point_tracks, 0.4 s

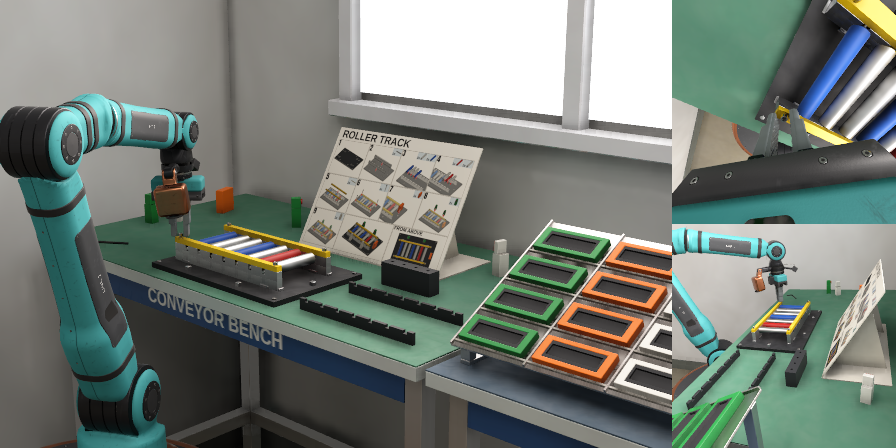R -346 14 2361, 1 97 25, 100 0 -5, 17. Base. Camera 1508, -1 -97 -25
0: (176.7, 176.6, 2.331)
1: (171.2, 229.4, 2.362)
2: (187.6, 229.4, 2.360)
base: (0.000, 0.000, 0.000)

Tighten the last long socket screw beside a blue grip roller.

0: (177.0, 175.9, 2.330)
1: (172.7, 230.3, 2.348)
2: (186.3, 227.2, 2.373)
